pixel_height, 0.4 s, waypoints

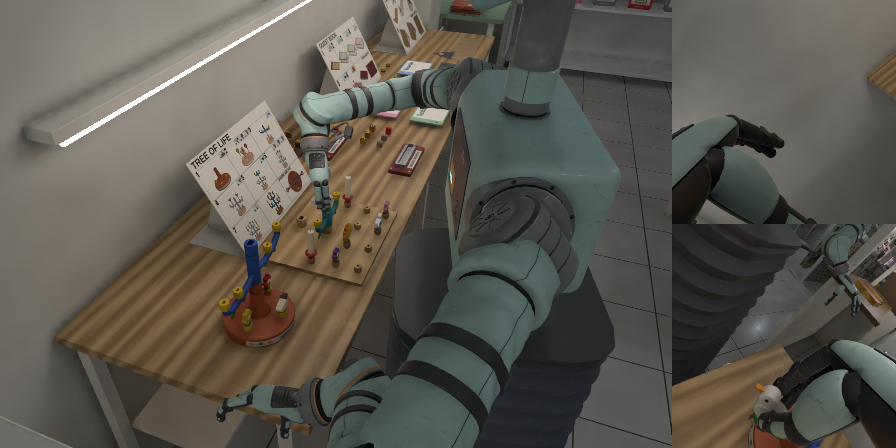R -24 672 986, 8 100 -3, -3 -3 -100, 9, tips 13 26 105, 19 47 106, 4 49 105. L -120 719 460, -42 91 5, 90 42 -10, 81, tips 13 10 103, 18 -89 104, 3 -90 105. Base. Camera 925, 0 60 80, 100 0 0

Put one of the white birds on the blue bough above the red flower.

R310197273503551499491t503516495i498488495m500496498 L254421206 B500500500
